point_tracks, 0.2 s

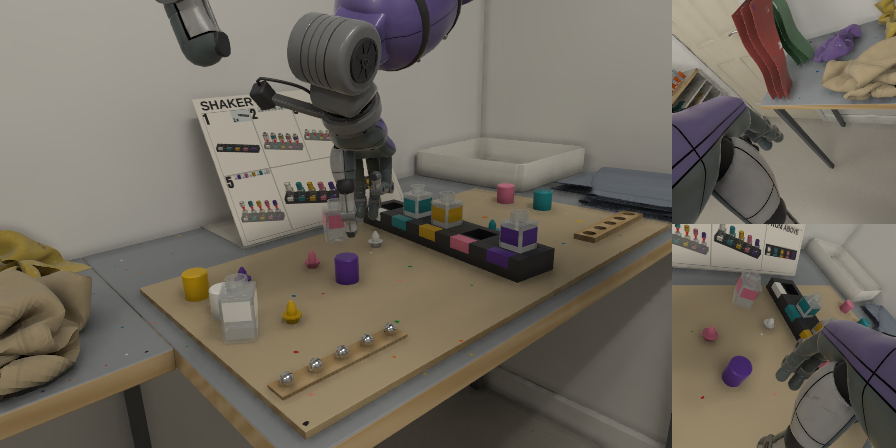R 30 -10 648, 6 95 30, 32 -30 90, 55, tips 15 12 125, 24 82 125, 7 82 126, -10 40 66. L -106 -68 189, 5 95 29, 99 -1 -12, 96, tips 15 12 123, 21 -106 124, 4 -106 125, -13 -107 122. Base. Camera 318, -5 -95 -30
0: (353.9, 118.9, 0.612)
1: (349.7, 224.5, 0.615)
2: (366.4, 207.3, 0.682)
3: (0.015, 0.012, 0.125)
4: (0.024, 0.082, 0.125)
5: (0.007, 0.082, 0.126)
6: (-0.010, 0.040, 0.066)
10: (-39.8, -386.0, 0.154)
11: (196.9, 30.0, 0.182)
12: (-95.9, 47.4, 0.196)
13: (0.015, 0.012, 0.123)
14: (0.021, -0.106, 0.124)
15: (0.004, -0.106, 0.125)
16: (-0.013, -0.107, 0.122)
base: (0.000, 0.000, 0.000)

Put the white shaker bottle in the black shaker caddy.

0: (314.7, 125.5, 0.594)
1: (313.0, 234.5, 0.595)
2: (327.2, 215.8, 0.665)
3: (0.015, 0.013, 0.125)
5: (0.007, 0.081, 0.126)
10: (-40.8, -386.1, 0.154)
11: (196.6, 30.3, 0.182)
12: (-96.1, 47.8, 0.196)
